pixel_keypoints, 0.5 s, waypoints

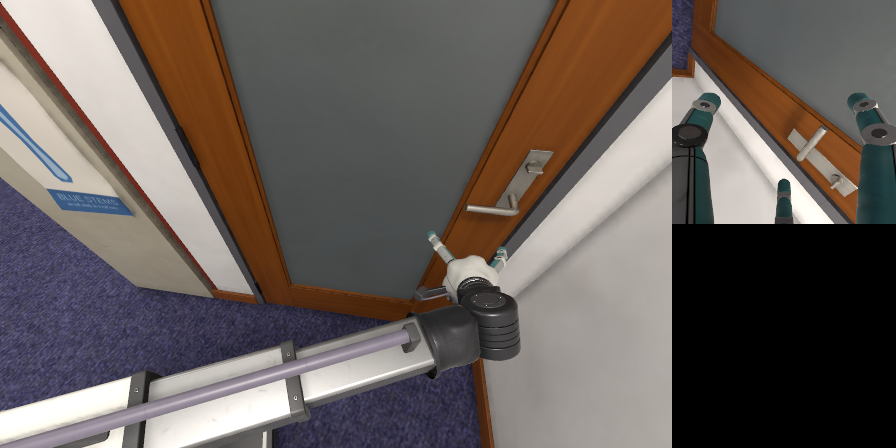R 268 81 637, 24 -23 95, 17 -95 -27, 142, tips 0 -82 147, 71 41 147, -71 41 147. Camera 1542, -1 -60 -80

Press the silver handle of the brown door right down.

done
